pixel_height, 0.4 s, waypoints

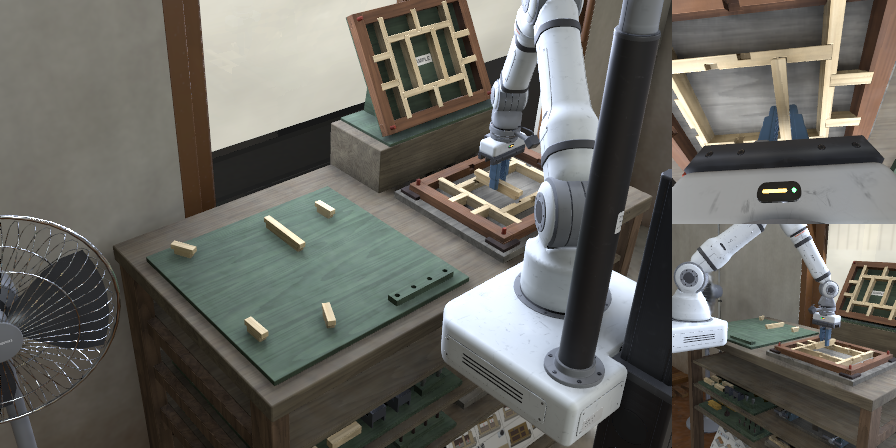R 399 929 1626, 1 100 0, -78 0 -63, 15. Camera 996, 1 54 84, 100 -1 0

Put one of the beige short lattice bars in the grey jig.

R496183063501500500485
